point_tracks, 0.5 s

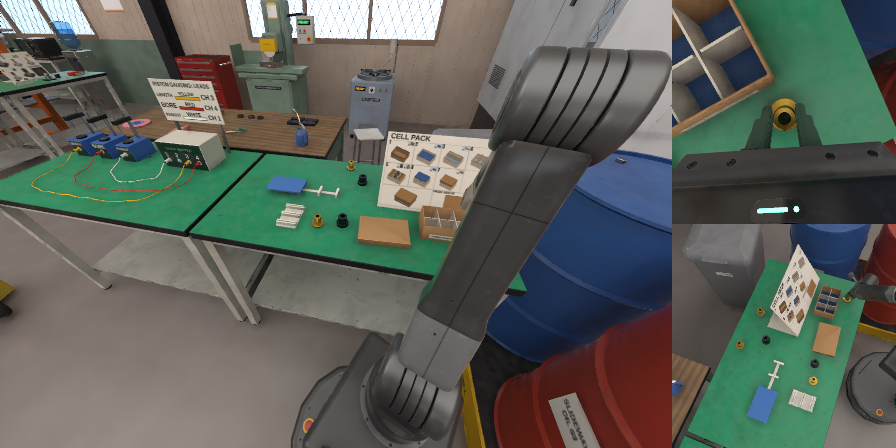R 461 67 732, 21 48 85, 82 39 -42, 26. Base. Camera 602, 0 -73 -68
0: (490.0, 226.6, 0.629)
1: (468.6, 240.7, 0.741)
2: (483.8, 246.6, 0.722)
base: (0.000, 0.000, 0.000)

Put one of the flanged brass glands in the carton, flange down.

0: (500.6, 195.7, 0.594)
1: (479.5, 214.3, 0.704)
2: (486.6, 216.1, 0.697)
